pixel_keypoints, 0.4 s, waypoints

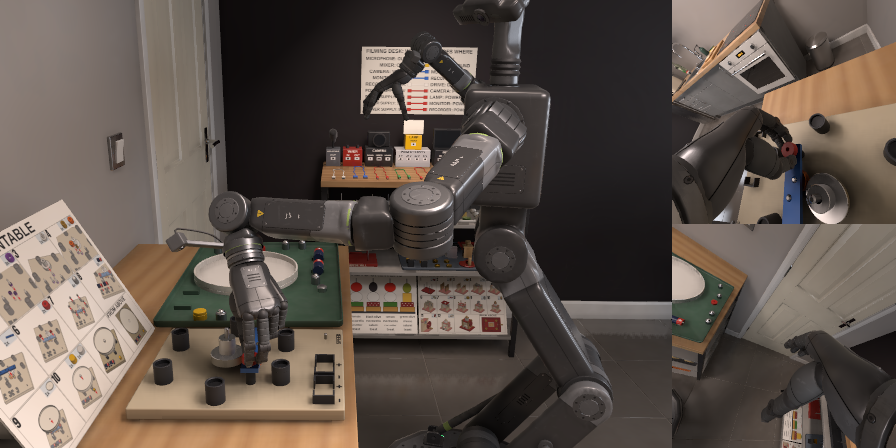R 148 -318 1690, -1 96 28, -97 -8 23, 96, tips 15 -12 123, 21 106 124, 4 106 125, -13 107 122, -28 104 102. L -134 202 899, -1 96 28, -44 -25 86, 18, tips 16 -29 125, 24 -62 125, 6 -61 125, -10 -43 56, -22 -42 51. Base. Camera 524, 1 -96 -28

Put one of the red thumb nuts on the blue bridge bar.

R550275500 L411587501412688494416698508t499481494i499508497m500510495r500500500l501501501 B500500500
